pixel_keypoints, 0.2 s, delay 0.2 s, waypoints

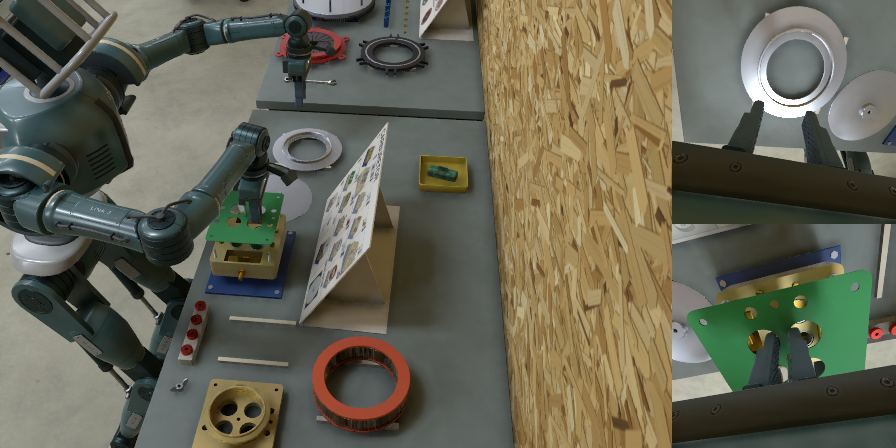R -180 -22 1547, -3 73 69, -11 68 -73, 13. L -98 -349 1900, 0 84 55, -10 54 -83, 43. Base. Camera 2019, -1 -73 -68

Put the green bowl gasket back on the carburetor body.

R417430506421485504419497507 L463249501462318501466305501 B500500501
